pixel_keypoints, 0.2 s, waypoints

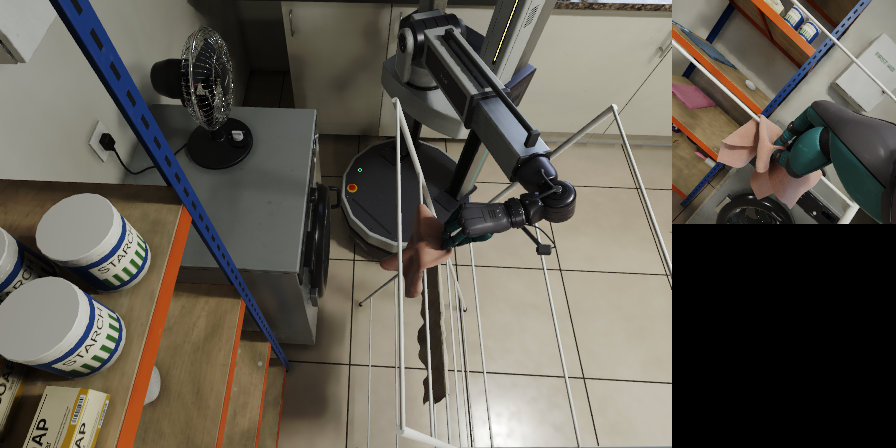R 251 44 938, -50 46 73, -86 -15 -49, 0, tips 15 40 121, 22 54 121, 2 51 123, -12 48 120, -28 50 106. Camera 1911, -2 -49 -87

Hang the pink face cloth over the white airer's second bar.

R650500523613536522606534523t506534478i497477489m504487493r500501500l500500500
